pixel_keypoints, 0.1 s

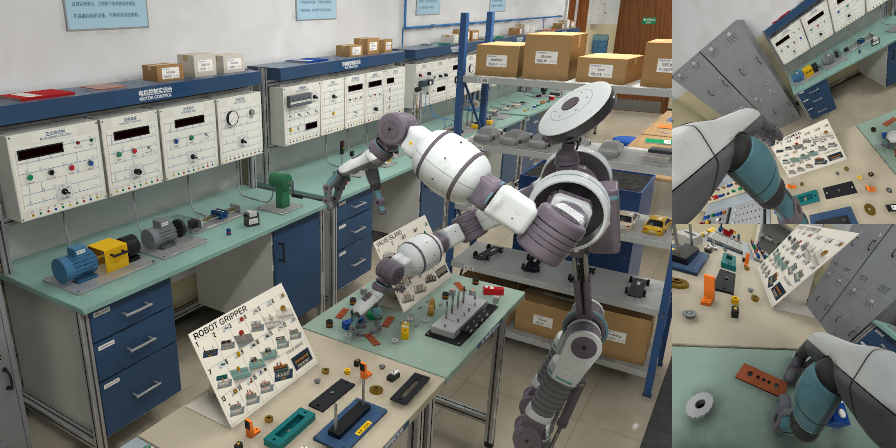R 111 410 2323, 5 97 23, -93 13 -35, 11, tips 24 35 133, 26 77 135, 9 54 93. L 56 -50 1695, 0 94 34, 92 13 -37, 119, tips 21 14 152, 30 -130 154, 6 -130 154. Base. Camera 1169, 0 -94 -34

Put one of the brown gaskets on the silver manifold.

R528618500532663499526664501t500505498i500497498m500500497 L520406500 B500500500
